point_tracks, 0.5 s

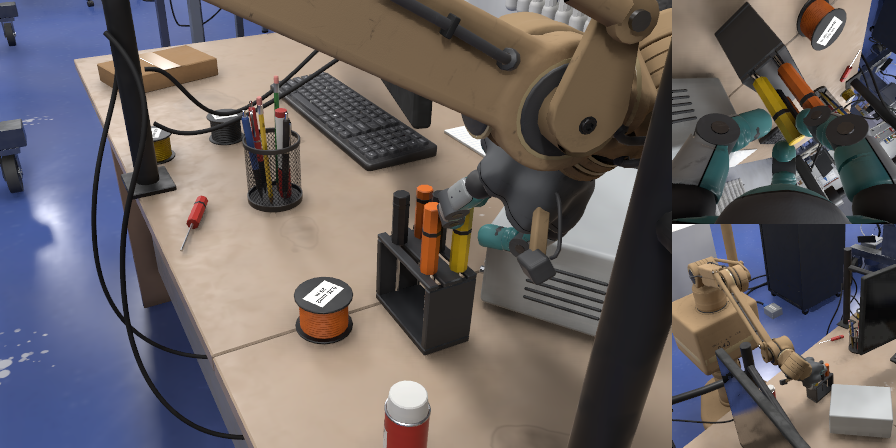R 134 -10 612, -43 40 81, -63 -78 5, 25, tips 0 -23 120, 20 11 120, -20 12 119. Camera 468, -1 -86 -52
0: (569.5, 149.2, 0.516)
1: (492.5, 230.6, 0.611)
2: (461.8, 193.2, 0.614)
3: (0.000, -0.023, 0.120)
4: (0.020, 0.011, 0.120)
5: (-0.020, 0.012, 0.119)

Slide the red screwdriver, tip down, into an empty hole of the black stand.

0: (581.6, 125.4, 0.501)
1: (501.0, 212.9, 0.597)
2: (469.1, 174.1, 0.599)
4: (0.020, 0.012, 0.120)
5: (-0.020, 0.012, 0.120)
